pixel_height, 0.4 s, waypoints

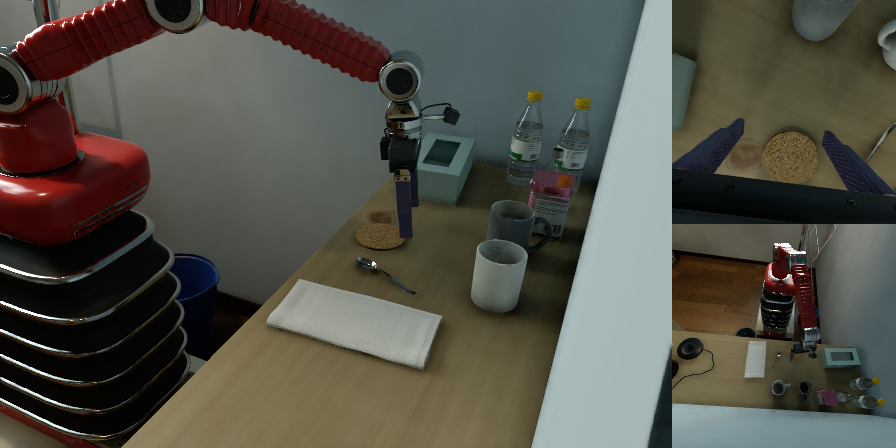R 155 555 1037, 13 99 -3, -20 0 -98, 118. Camera 602, 1 49 87, 100 -2 0

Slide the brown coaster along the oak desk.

R383227021501503507492
